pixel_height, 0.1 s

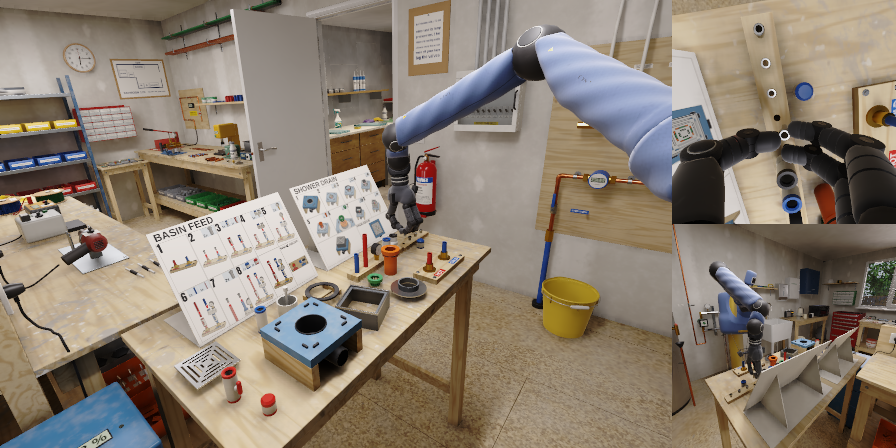R 211 491 1185, 6 100 -4, 57 -6 -82, 3, tips 0 -15 158, 15 13 160, -15 8 159. Base. Camera 560, -2 35 94, 100 7 0

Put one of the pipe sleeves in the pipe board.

R406225102500496500497t500502499i500496498m500499500
